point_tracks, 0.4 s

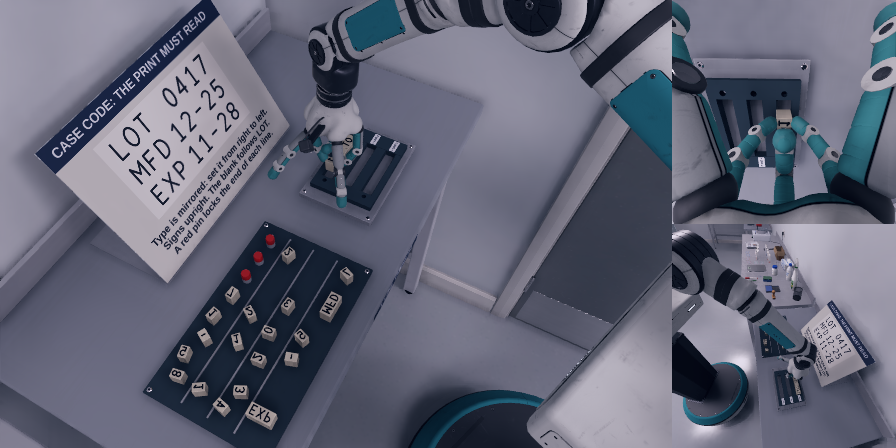R -10 -121 1036, -4 61 79, -16 -78 60, 88, tips 0 -119 127, 112 -36 129, 10 14 148, 13 -17 94, -15 -6 146. Base. Camera 849, 0 -55 -83
0: (332.2, 109.8, 0.941)
1: (334.3, 180.0, 1.003)
2: (325.4, 139.1, 1.068)
3: (0.000, -0.119, 0.127)
4: (0.112, -0.036, 0.129)
5: (0.010, 0.014, 0.148)
6: (0.013, -0.017, 0.094)
7: (-0.015, -0.006, 0.146)
base: (0.000, 0.000, 0.000)

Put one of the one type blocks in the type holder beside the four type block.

0: (336.0, 111.4, 0.949)
1: (335.1, 177.6, 1.017)
2: (326.1, 142.4, 1.071)
4: (0.112, -0.037, 0.129)
5: (0.004, 0.009, 0.144)
7: (-0.010, -0.002, 0.143)
